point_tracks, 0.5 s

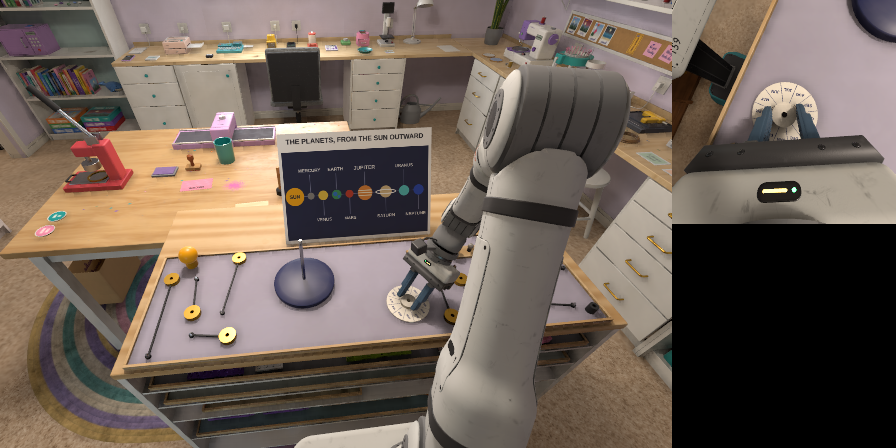R 170 173 741, -41 83 37, -57 -55 61, 34. Base. Camera 658, 0 -74 -67
0: (435.5, 256.3, 0.697)
1: (416.6, 305.6, 0.725)
2: (400.1, 289.5, 0.757)
base: (0.000, 0.000, 0.000)

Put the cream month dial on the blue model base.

0: (434.9, 235.4, 0.667)
1: (409.7, 282.5, 0.706)
2: (403.3, 276.4, 0.718)
